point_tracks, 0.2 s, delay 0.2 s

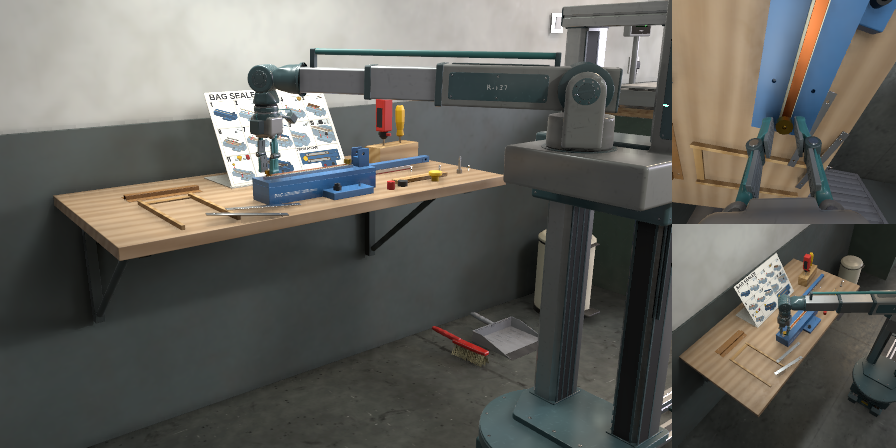R -177 -149 1690, 1 96 27, 79 16 -60, 26. Base. Camera 1227, -1 -96 -27
0: (265.7, 120.2, 1.657)
1: (261.2, 165.2, 1.704)
2: (274.1, 167.1, 1.676)
base: (0.000, 0.000, 0.000)

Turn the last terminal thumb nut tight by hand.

0: (265.6, 120.1, 1.657)
1: (259.1, 166.9, 1.681)
2: (276.0, 165.3, 1.699)
